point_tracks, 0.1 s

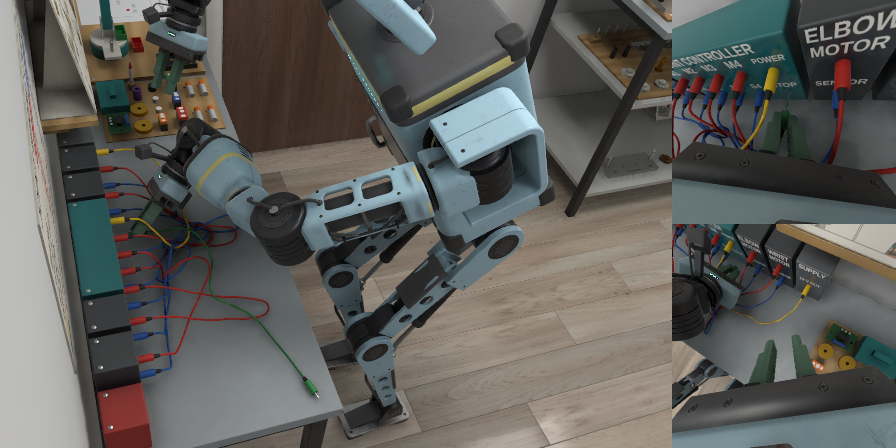R -353 -284 1491, -35 89 29, -87 -42 24, 23. L -381 9 1408, -58 81 4, -35 -29 89, 11. Base. Camera 1110, 13 -68 -72
0: (179.4, 27.5, 1.456)
1: (171.0, 88.3, 1.486)
2: (154.0, 80.4, 1.496)
10: (173.5, 177.0, 1.404)
11: (136.9, 225.3, 1.422)
12: (138.7, 230.0, 1.395)
base: (0.000, 0.000, 0.000)

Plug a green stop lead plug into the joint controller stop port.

0: (179.5, 27.5, 1.456)
1: (171.1, 88.2, 1.485)
2: (154.1, 80.4, 1.496)
10: (168.7, 177.8, 1.399)
11: (132.5, 227.2, 1.412)
12: (133.7, 230.3, 1.395)
